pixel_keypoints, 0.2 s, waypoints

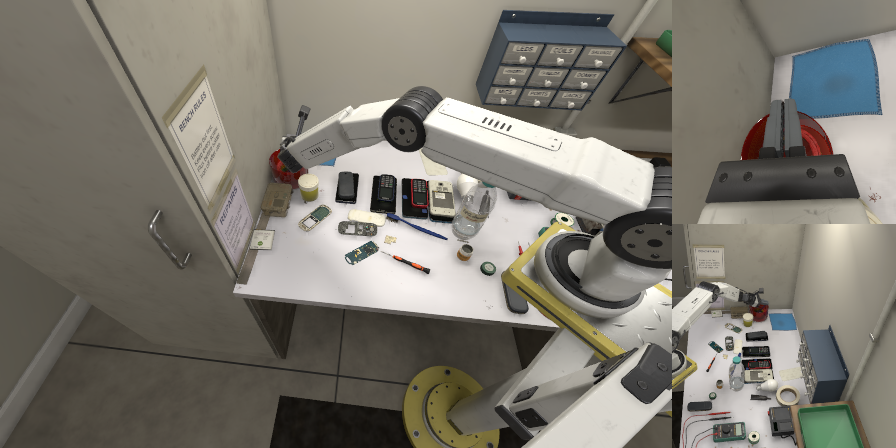R -122 -244 901, -11 -45 89, 97 14 19, 1. Camera 679, 0 -61 -79

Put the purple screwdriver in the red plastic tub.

R456395506455381507459382505
